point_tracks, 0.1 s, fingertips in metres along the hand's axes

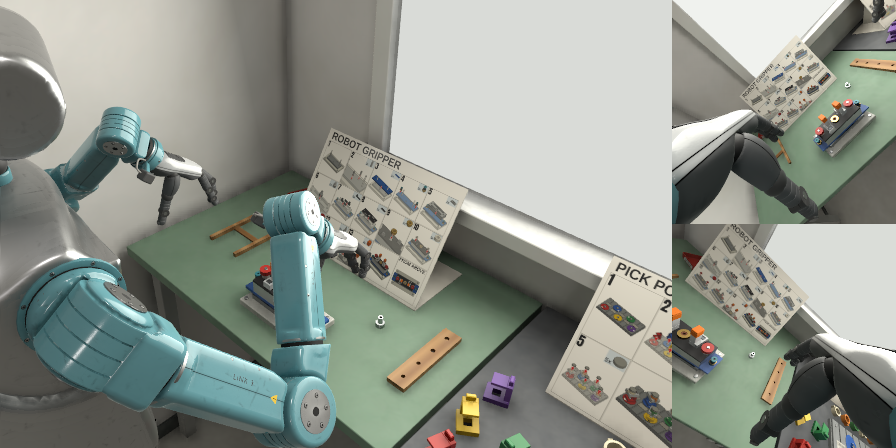R -3 104 1105, -3 82 57, 74 -36 56, 96, tips 15 -12 123, 21 106 124, 4 106 125. L -295 -30 1241, -3 82 57, -74 36 -56, 96, tips 15 12 123, 21 -106 124, 4 -106 125. Base. Camera 970, 3 -82 -57
0: (335.0, 226.0, 1.037)
1: (308.2, 295.4, 1.072)
2: (356.8, 268.2, 1.137)
3 thumb: (0.015, -0.012, 0.123)
4 index: (0.021, 0.106, 0.124)
5 middle: (0.004, 0.106, 0.125)
10: (180.3, 154.7, 1.173)
11: (161.0, 218.3, 1.209)
12: (212.0, 198.0, 1.274)
13 thumb: (0.015, 0.012, 0.123)
14 index: (0.021, -0.106, 0.124)
15 middle: (0.004, -0.106, 0.125)
base: (0.000, 0.000, 0.000)

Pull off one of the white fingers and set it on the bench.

0: (334.6, 225.9, 1.036)
1: (307.8, 295.3, 1.072)
2: (356.5, 268.1, 1.137)
10: (179.9, 154.7, 1.173)
11: (160.6, 218.3, 1.208)
12: (211.6, 198.0, 1.273)
base: (0.034, -0.019, 0.000)
